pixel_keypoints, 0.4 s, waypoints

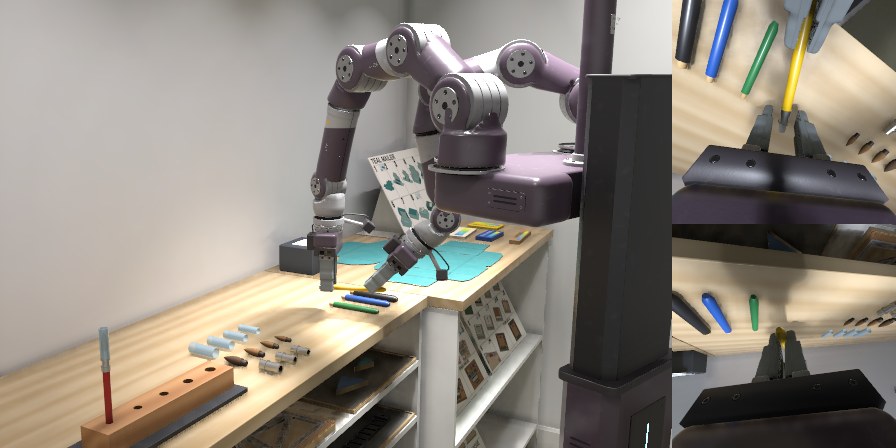R 80 135 1623, -69 67 25, -16 20 -97, 10. L -17 133 1640, 0 98 20, -16 20 -97, 32. Base. Camera 1396, 0 -98 -20

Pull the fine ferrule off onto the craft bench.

R574535500536587497534591503 L492509500490592502494583498 B500500500
